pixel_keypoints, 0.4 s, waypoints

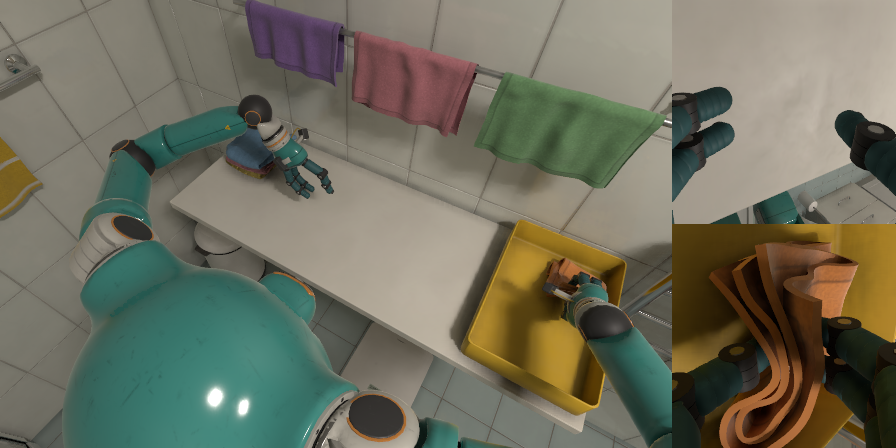R 515 150 823, 37 -7 93, 37 -90 -21, 7, tips 0 -11 144, 12 13 146, -12 13 146. L -46 -86 939, 54 66 53, 69 1 -72, 60, tips 0 39 146, 12 -38 147, -12 -38 147. Base. Camera 1667, -2 -61 -79

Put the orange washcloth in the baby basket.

R747630499732613498737601500t500512495i500489496m500488495 L451392500492445497469448503t500500500i500500500m500500500 B500500500
